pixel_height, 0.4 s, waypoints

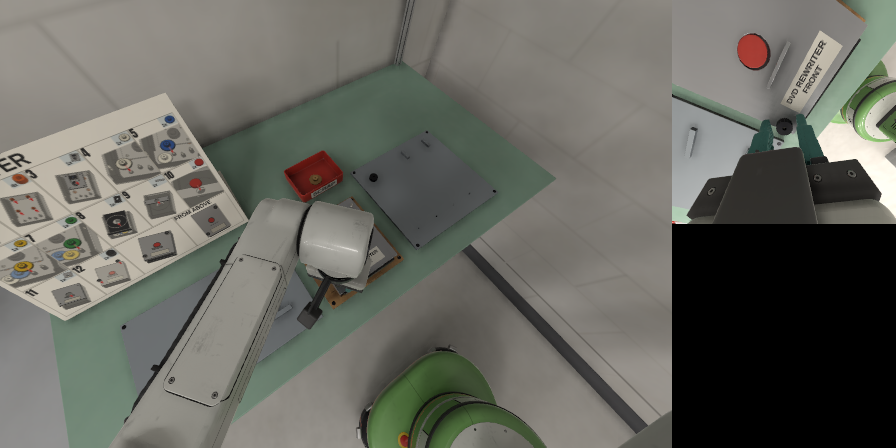R 6 485 109, 1 100 1, 95 0 -30, 35. Base. Head -34 64. Camera 542, 0 90 44, 100 0 0

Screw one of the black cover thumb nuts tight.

R338280058500487500498 B500500500
